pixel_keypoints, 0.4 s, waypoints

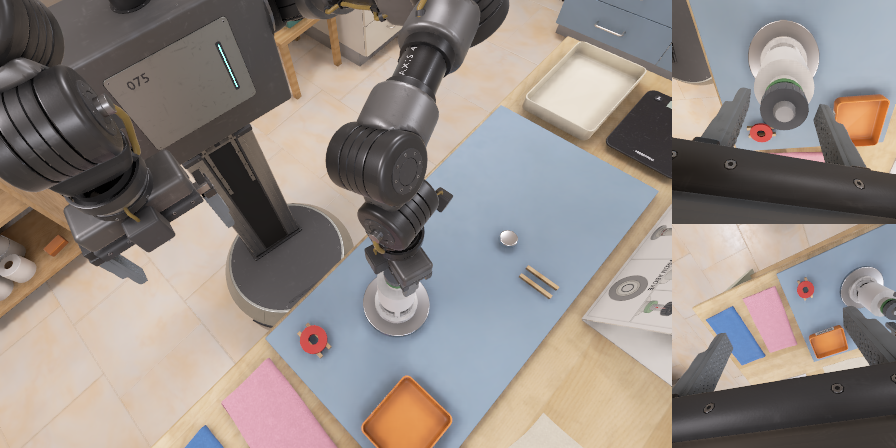R -185 24 478, 12 45 88, 81 -56 17, 110. L 100 77 654, 13 45 88, 45 77 -46, 64. Base. Camera 840, -12 -45 -88

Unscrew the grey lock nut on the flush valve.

L560523500560605500560534499
